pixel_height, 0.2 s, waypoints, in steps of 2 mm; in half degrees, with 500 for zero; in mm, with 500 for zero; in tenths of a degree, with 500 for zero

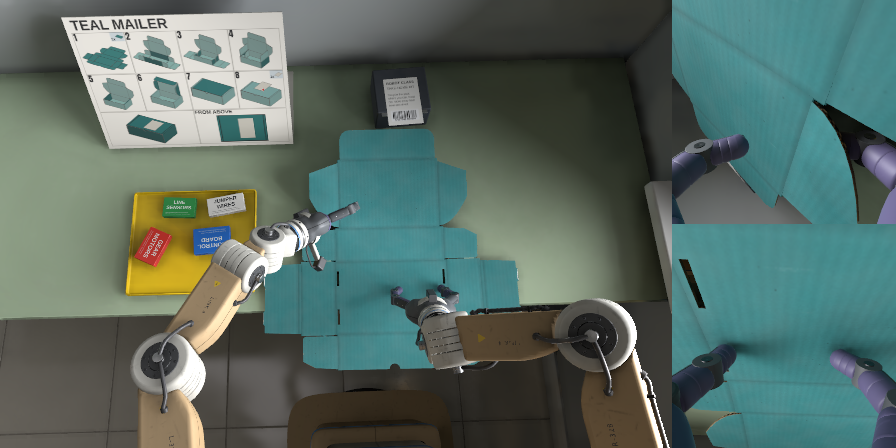R 171 1090 194, -2 86 51, -100 0 -4, 71, tips 0 -45 146, 0 43 146. L 10 1068 363, 59 61 53, -71 71 -2, 49, tips 0 33 130, 0 -32 130. Base. Camera 1930, 0 96 30, 100 0 0

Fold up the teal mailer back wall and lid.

R419290415502500499501t500500500i500500500 L341209436500500490499t500499500i500500500 B500500500
